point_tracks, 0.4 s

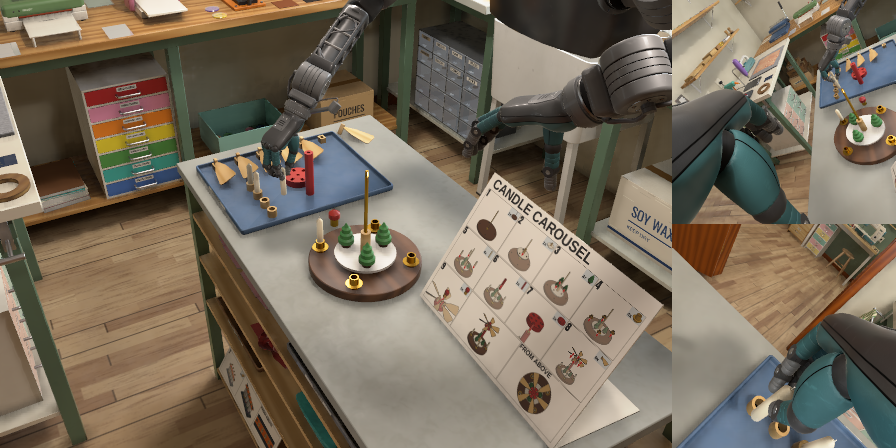R -126 -122 1612, -2 83 56, -73 37 -57, 6, tips 15 36 124, 24 57 125, 6 57 125, -10 41 58. L 253 -87 969, -13 74 66, 77 49 -40, 96, tips 15 12 123, 21 -106 124, 4 -106 125, -13 -107 122. Base. Camera 956, -1 -81 -58
0: (280.5, 125.3, 1.544)
1: (286.2, 169.5, 1.619)
2: (277.6, 173.2, 1.604)
3: (0.015, 0.036, 0.124)
4: (0.024, 0.057, 0.125)
5: (0.006, 0.057, 0.125)
6: (-0.010, 0.041, 0.058)
10: (540.6, 88.7, 0.890)
11: (549.2, 181.2, 0.946)
12: (477.6, 143.8, 0.992)
13: (0.015, 0.012, 0.123)
14: (0.021, -0.106, 0.124)
15: (0.004, -0.106, 0.125)
16: (-0.013, -0.107, 0.122)
base: (0.000, 0.000, 0.000)

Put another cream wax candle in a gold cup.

0: (322.9, 129.6, 1.497)
1: (326.3, 175.4, 1.570)
2: (319.9, 178.3, 1.559)
3: (0.016, 0.044, 0.121)
4: (0.023, 0.052, 0.123)
5: (0.006, 0.054, 0.123)
6: (-0.010, 0.041, 0.057)
10: (540.6, 88.5, 0.890)
11: (549.2, 180.9, 0.946)
12: (477.6, 143.6, 0.992)
